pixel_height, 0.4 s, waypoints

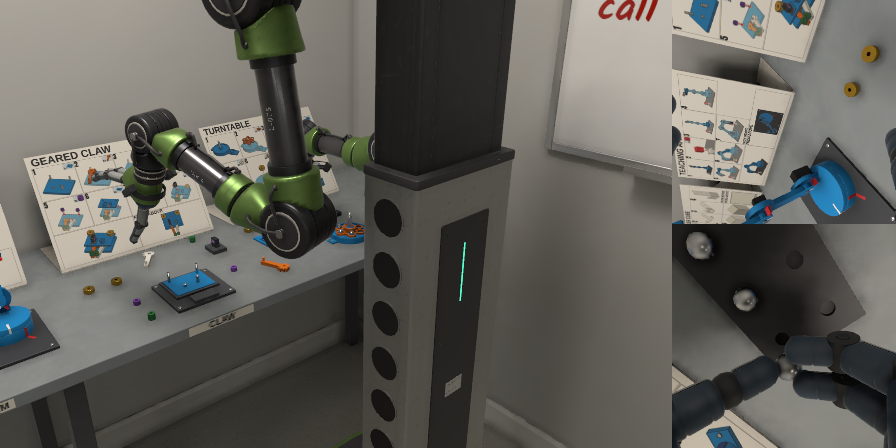R -103 646 1661, 0 100 0, 14 0 -99, 5, tips 0 -12 129, 12 9 131, -12 12 131. L -465 460 1177, -68 56 47, 46 83 -32, 126, tips 0 75 145, 12 -74 147, -12 -74 147. Base. Camera 692, 0 39 92, 100 1 0

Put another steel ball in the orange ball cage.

R341199099500499500495t500502499i500498499m500496498 L117206232 B500500500
